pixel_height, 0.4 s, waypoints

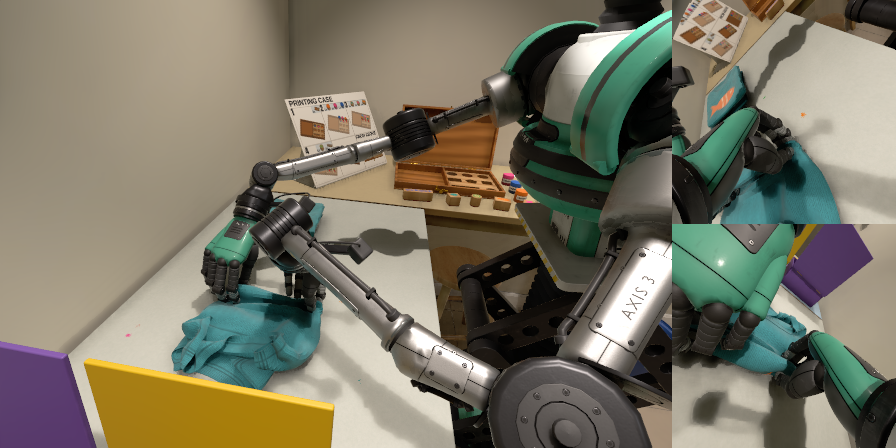R -162 419 502, -8 99 -12, -31 -14 -94, 4, tips 16 40 122, 21 60 125, 4 60 125, -12 56 122, -28 58 109. L -25 413 475, -1 100 -5, -21 -5 -98, 1, tips 18 -41 123, 26 -58 125, 5 -58 126, -13 -52 122, -28 -53 109. Base. Camera 438, 2 47 88, 100 -5 0

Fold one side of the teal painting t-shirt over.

R235295017501500500496t503528486i499482493m500492496r500499500l500499500 L310303025501500499499t502470484i494518491m499511495r500501499l500499500 B500500500
